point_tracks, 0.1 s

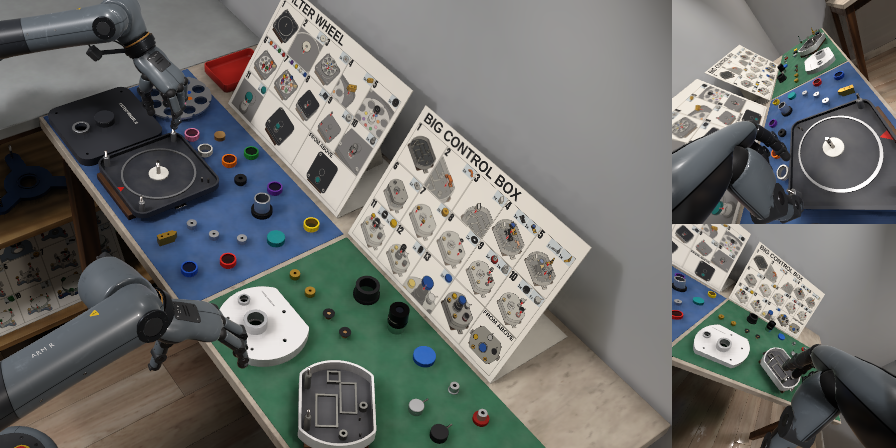R -203 187 1348, -8 70 71, 93 -20 30, 96, tips 17 -13 122, 29 106 123, 6 107 125, -18 107 121. L -349 -221 1887, -8 70 71, -88 -38 29, 29, tips 17 -15 123, 26 -78 125, 6 -44 75, -13 -40 66. Base. Camera 2180, 8 -70 -71
0: (192.5, 299.2, 1.263)
1: (155.3, 361.7, 1.331)
2: (233.5, 342.7, 1.366)
3: (0.017, -0.013, 0.122)
4: (0.029, 0.106, 0.123)
5: (0.006, 0.107, 0.125)
6: (-0.018, 0.107, 0.121)
10: (159.9, 65.7, 1.802)
11: (153.2, 110.0, 1.894)
12: (173.3, 118.5, 1.880)
13: (0.017, -0.015, 0.123)
14: (0.026, -0.078, 0.125)
15: (0.006, -0.044, 0.075)
16: (-0.013, -0.040, 0.066)
base: (0.000, 0.000, 0.000)

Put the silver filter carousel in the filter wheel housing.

0: (192.6, 299.3, 1.263)
1: (155.4, 361.8, 1.331)
2: (233.6, 342.8, 1.366)
10: (163.3, 53.2, 1.831)
11: (156.6, 97.5, 1.923)
12: (176.0, 105.4, 1.910)
13: (0.017, -0.016, 0.123)
14: (0.026, -0.076, 0.125)
16: (-0.013, -0.041, 0.066)
